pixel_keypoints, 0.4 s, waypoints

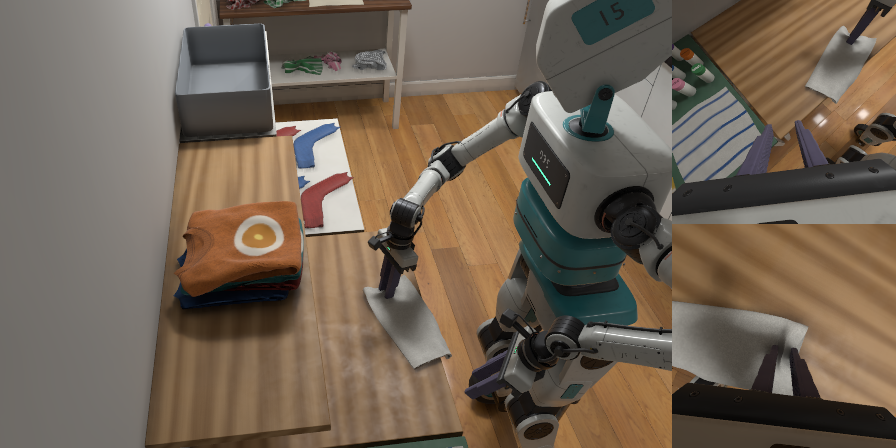R 136 177 1660, -13 79 60, -45 -59 67, 22. L 291 330 1283, -45 50 74, 45 -59 67, 40. Base. Camera 2006, 0 -75 -66

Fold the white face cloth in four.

R558549499553605502548595496 L676707500 B500500500
